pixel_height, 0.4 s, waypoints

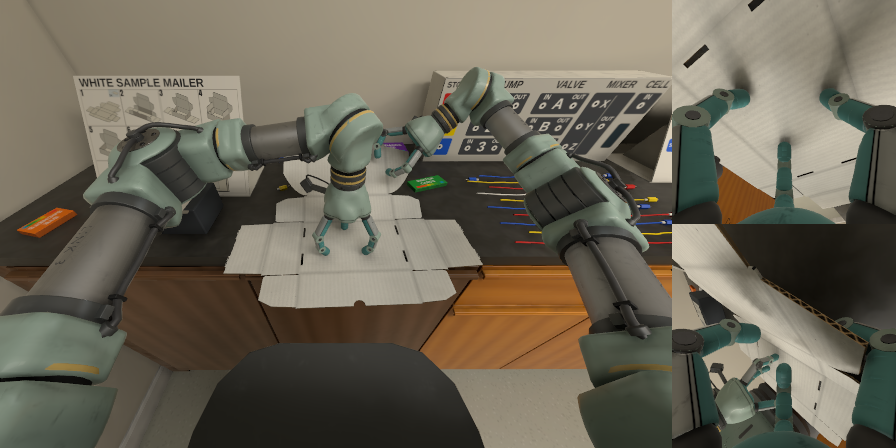R 126 289 521, -70 71 -2, 62 61 -49, 52, tips 0 -34 136, 32 18 133, -27 15 134. L 20 361 331, 0 100 -1, -1 1 100, 80, tips 0 50 146, 41 -24 147, -41 -23 147. Base. Head 0 43. Camera 379, 0 68 73, 100 0 0

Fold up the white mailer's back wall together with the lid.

R392161125526473501499t500501497i498499495m498501499 L344245002500500500507t500502500i503499502m495496502 B500500500
